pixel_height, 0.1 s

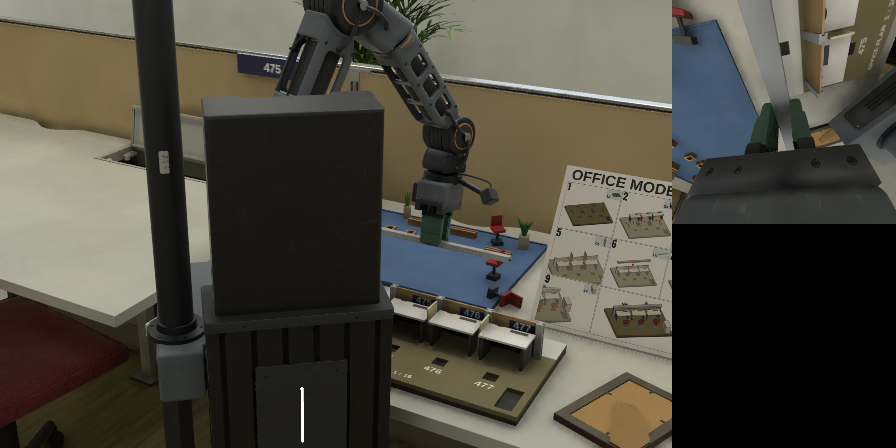R 179 654 1492, -11 97 -19, -48 -22 -85, 19. Base. Camera 812, 0 39 92, 100 0 0

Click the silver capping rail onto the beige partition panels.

R449251151494501503481 B500500500
